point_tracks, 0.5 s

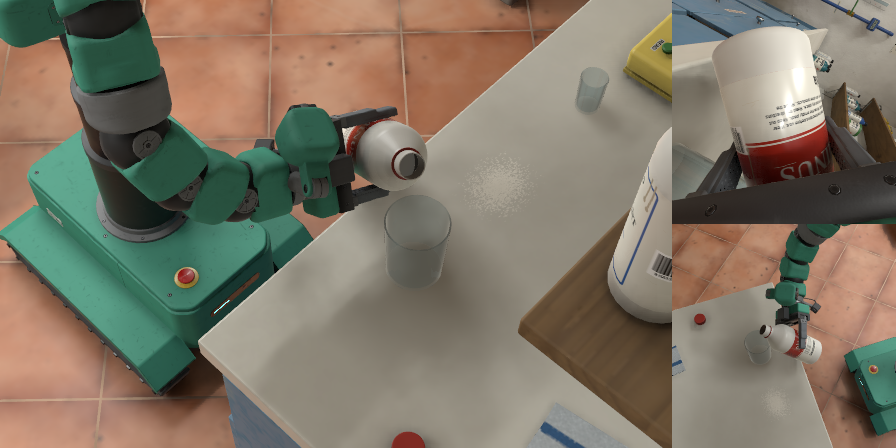R 67 -93 1328, 87 -26 43, -16 -95 -27, 79. Camera 1171, -1 -55 -84
0: (303.7, 171.0, 1.277)
1: (395.1, 186.1, 1.341)
2: (383.7, 108.0, 1.315)

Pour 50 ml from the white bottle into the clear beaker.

0: (303.5, 169.4, 1.278)
1: (392.9, 179.5, 1.344)
2: (384.7, 110.5, 1.315)
